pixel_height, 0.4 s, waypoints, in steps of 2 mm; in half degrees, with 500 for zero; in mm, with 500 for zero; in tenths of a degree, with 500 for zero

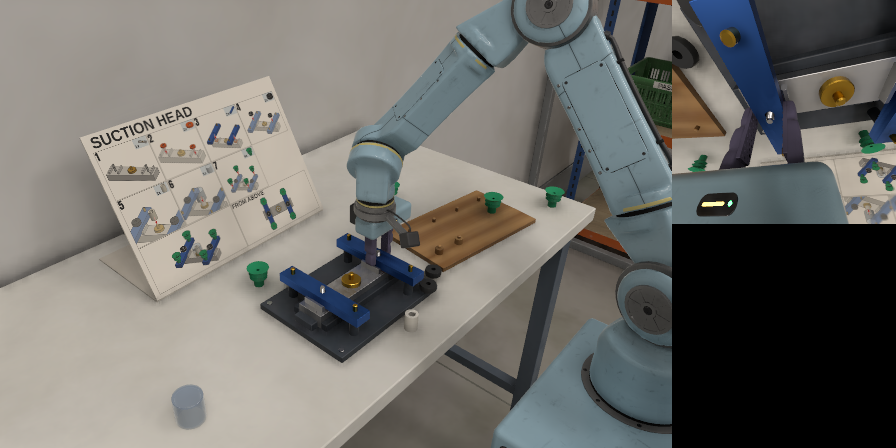R 64 613 878, 0 100 0, -68 0 -73, 29. Base. Camera 1535, 0 53 85, 100 0 0

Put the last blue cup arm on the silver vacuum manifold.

R372256461500500500515 B500500500
